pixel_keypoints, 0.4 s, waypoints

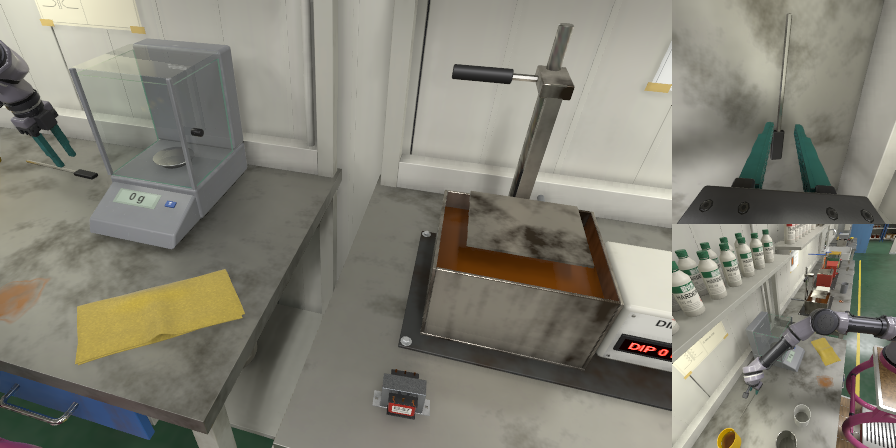R -674 -166 1056, 8 65 76, 33 -74 59, 30. Camera 556, 0 -79 -61

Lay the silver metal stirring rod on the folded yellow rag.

R203339534215413513233396523
